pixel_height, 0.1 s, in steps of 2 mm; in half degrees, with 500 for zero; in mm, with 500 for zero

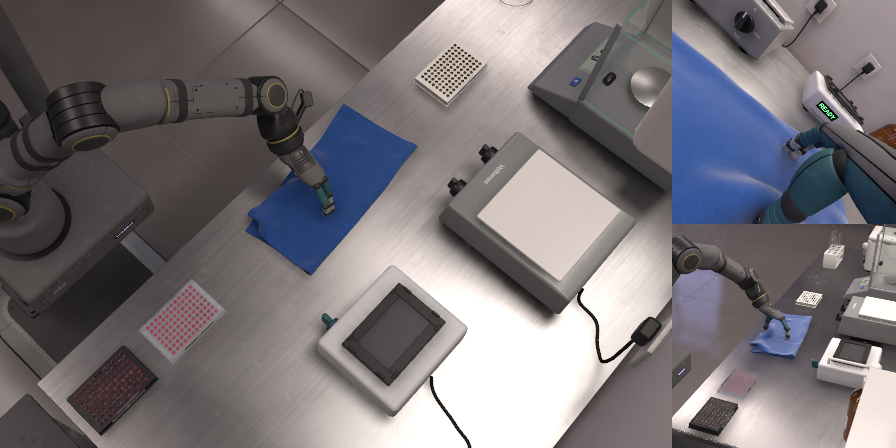R -26 1379 655, 5 100 -6, 59 -8 -80, 81, tips 12 -11 103, 18 86 105, 4 86 105. Camera 2295, 1 92 39, 100 -1 0

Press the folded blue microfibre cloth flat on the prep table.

R313190457500500500480t501517503i500490502m500496500
